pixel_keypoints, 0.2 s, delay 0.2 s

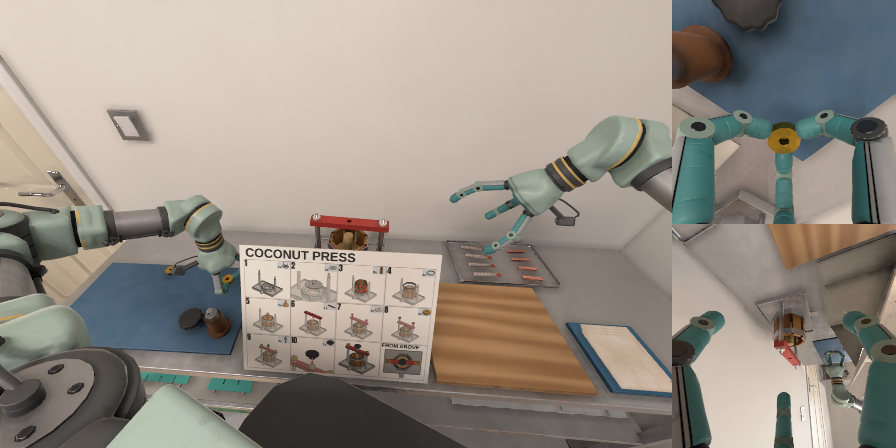R 322 -10 555, -50 48 72, -75 17 -64, 130, tips 0 -73 147, 63 36 147, -63 36 147. L -302 163 697, 0 76 65, -93 -24 28, 26, tips 0 21 132, 18 -10 131, -18 -10 131. Base. Head 26 40. Camera 636, 0 -76 -65

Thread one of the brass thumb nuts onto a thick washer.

R699446499653485496628501503t500500499i500500500m501500500 L364481362375536373386539383t500497498i494503497m506503497 B500500500
